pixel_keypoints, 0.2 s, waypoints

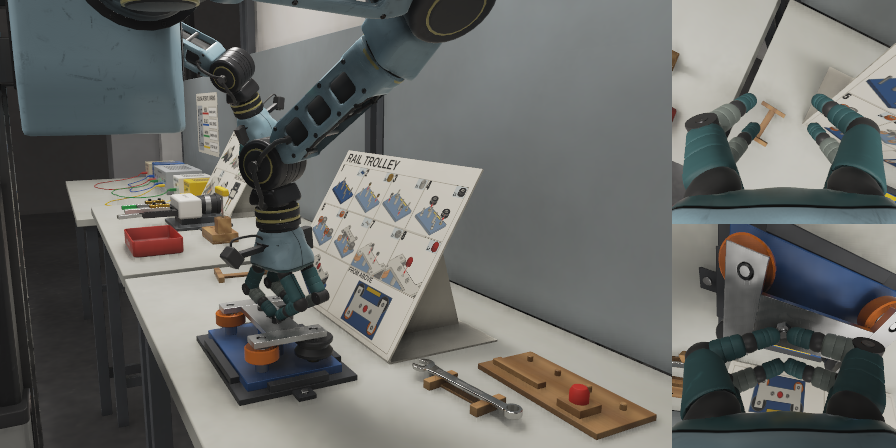R -67 133 830, 6 97 25, -71 -14 69, 5, tips 19 -11 108, 19 10 108, -19 7 108, -19 -7 108. L -126 -109 1230, 30 80 52, 77 12 -63, 56, tips 19 36 131, 19 -36 131, -19 -36 131, -19 36 131. Base. Camera 353, 0 -98 -19

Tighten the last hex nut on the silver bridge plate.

R444518498456647496449640495t500503499i500496498m500498498r500502498 L416342500t500500500i500500500m500500500r500500500 B500500500
